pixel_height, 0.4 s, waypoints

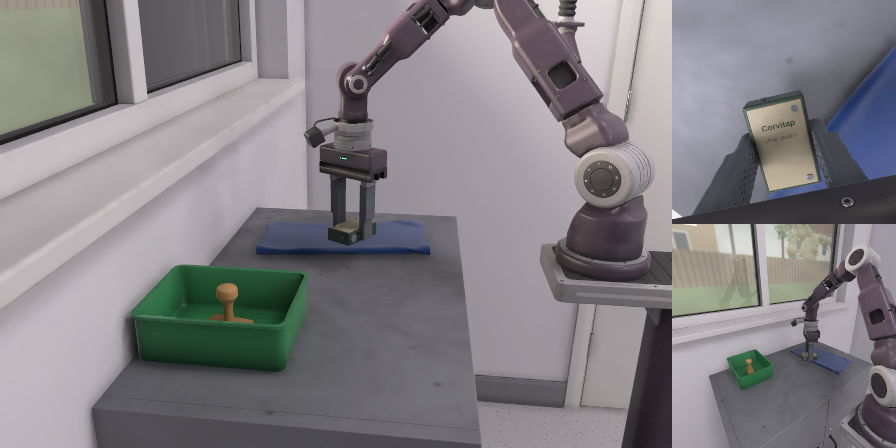R 28 383 1029, 0 100 -1, -76 1 64, 47. Camera 455, 0 34 94, 100 0 0

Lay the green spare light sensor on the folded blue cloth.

R343214062501500500490
